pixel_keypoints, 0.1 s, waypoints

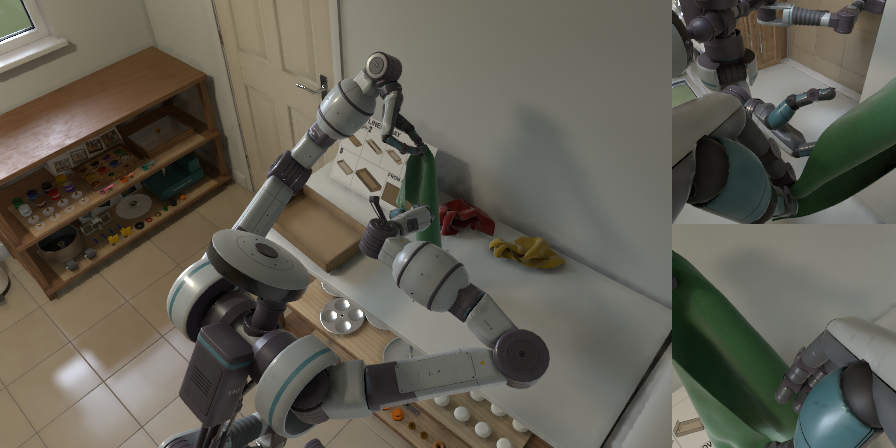R 213 -38 1631, -4 -19 98, 99 -10 2, 40, tips 21 28 153, 30 88 155, 6 89 154. L 238 -216 1564, 79 62 -3, 61 -77 19, 0, tips 21 -53 154, 31 -65 155, 5 -62 155. Base. Camera 2293, -6 -71 -71

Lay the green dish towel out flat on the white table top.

R579490507562480507579477507t500500500i500500500m500501500 L549347500585380501579392499t502480492i498515494m501509496 B500500500
